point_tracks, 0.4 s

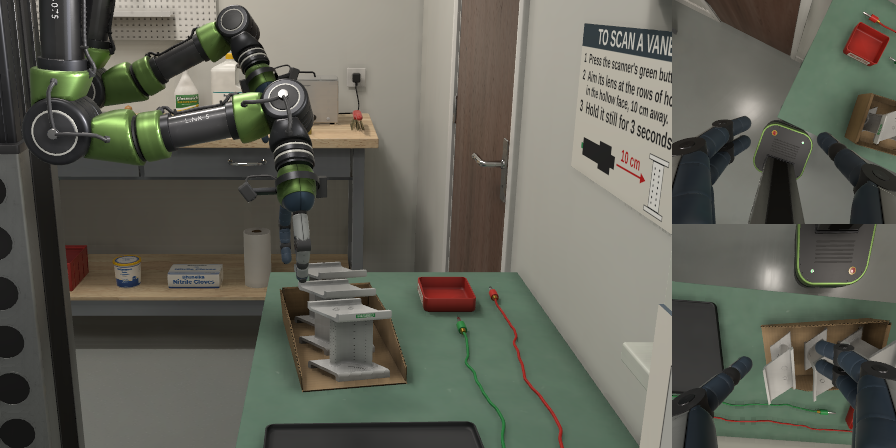R -59 59 1173, 1 96 28, -20 -27 94, 68, tips 0 -44 145, 12 42 147, -12 42 147. L -125 -179 1586, 22 91 36, 36 26 -90, 72, tips 0 45 146, 12 -44 147, -12 -44 147. Base. Camera 1397, 0 -96 -28
0: (295.1, 184.9, 1.140)
1: (301.1, 270.8, 1.131)
2: (292.5, 252.4, 1.215)
3: (0.000, -0.044, 0.145)
4: (0.012, 0.042, 0.147)
5: (-0.012, 0.042, 0.147)
10: (259.7, 80.0, 1.543)
11: (281.3, 140.1, 1.544)
12: (268.4, 132.9, 1.627)
13: (0.000, 0.045, 0.146)
14: (0.012, -0.044, 0.147)
15: (-0.012, -0.044, 0.147)
base: (0.000, 0.000, 0.000)

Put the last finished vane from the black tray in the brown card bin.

0: (274.3, 178.6, 1.136)
1: (279.7, 264.7, 1.128)
2: (272.5, 246.5, 1.212)
3: (0.000, -0.043, 0.145)
10: (259.7, 79.9, 1.543)
11: (281.2, 140.1, 1.544)
12: (268.3, 132.8, 1.627)
13: (0.000, 0.046, 0.146)
